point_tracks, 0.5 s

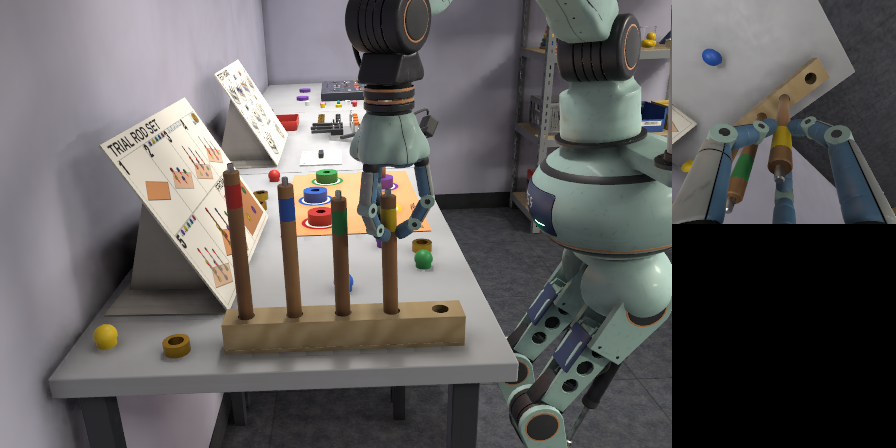R 68 6 747, 4 94 35, 35 32 -88, 13, tips 0 -17 144, 11 6 144, -12 7 144. Base. Camera 433, -4 -93 -35
0: (388.2, 134.3, 0.705)
1: (383.5, 223.6, 0.762)
2: (394.7, 232.0, 0.733)
3: (0.000, -0.017, 0.144)
4: (0.011, 0.006, 0.144)
5: (-0.012, 0.007, 0.144)
base: (0.000, 0.000, 0.000)

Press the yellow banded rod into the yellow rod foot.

0: (390.4, 89.2, 0.730)
1: (386.2, 179.2, 0.785)
2: (395.9, 184.9, 0.759)
3: (0.000, 0.005, 0.132)
4: (-0.014, -0.008, 0.124)
5: (0.014, -0.008, 0.124)
